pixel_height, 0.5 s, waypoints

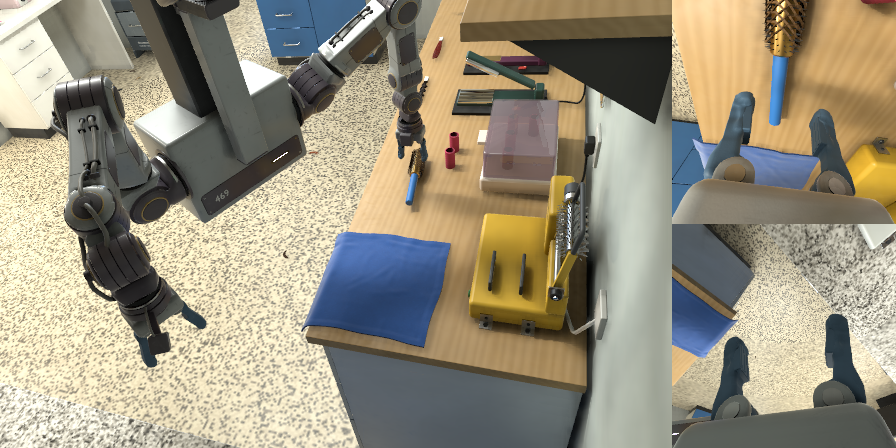R -361 617 446, 0 100 0, -74 0 -67, 72. L 52 917 1205, 0 100 0, 92 0 -38, 52. Base. Camera 1044, -13 68 72, 98 18 0

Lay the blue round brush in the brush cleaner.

R173338427 L408162095500482500500 B500500500
